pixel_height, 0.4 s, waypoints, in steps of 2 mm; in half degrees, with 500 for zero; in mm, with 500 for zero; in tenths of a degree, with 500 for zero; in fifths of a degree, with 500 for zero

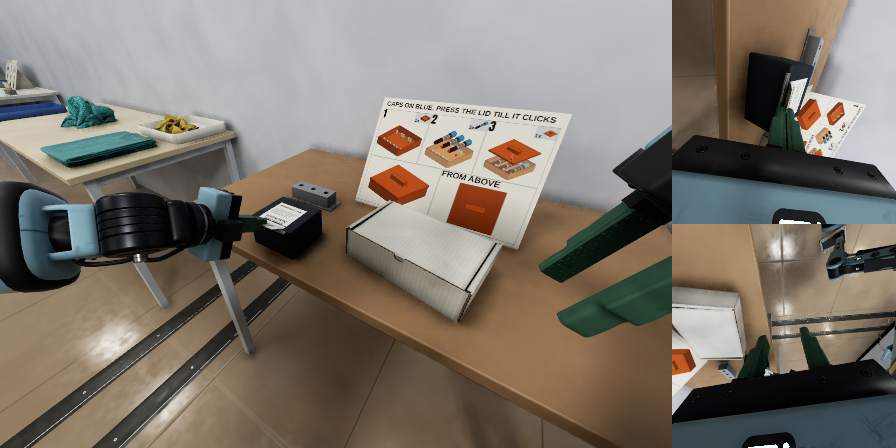R 182 151 129, -35 93 13, -37 0 -93, 44. L -154 283 408, 47 49 74, 26 -87 42, 0. Base. Head 10 35. Camera 1175, 0 57 82, 100 0 0

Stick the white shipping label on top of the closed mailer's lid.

R572288512 L254192480499500501500 B500500500 E500500
